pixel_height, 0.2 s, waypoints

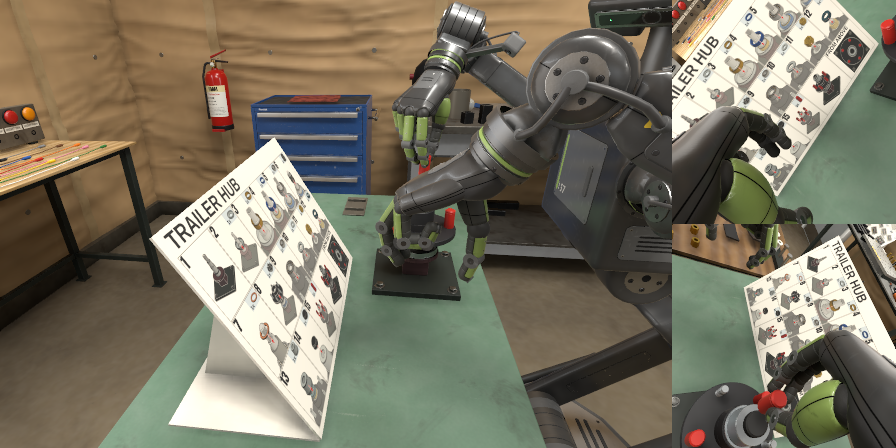R 146 175 631, 1 100 1, -72 1 -70, 9, tips 14 32 124, 24 58 126, 6 56 125, -10 43 56, -22 42 51. L 104 222 369, 0 100 0, 83 0 -55, 60, tips 15 -9 124, 24 -84 125, 6 -84 125, -10 -41 66, -22 -39 60. Base. Camera 423, -1 43 90, 100 2 0

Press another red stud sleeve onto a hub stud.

R428175224499492500491t502512497i498493498m500497498r500500500l501499500 L431259201500500500499t500500500i500500500m500501500r500500500l500500500 B500500500
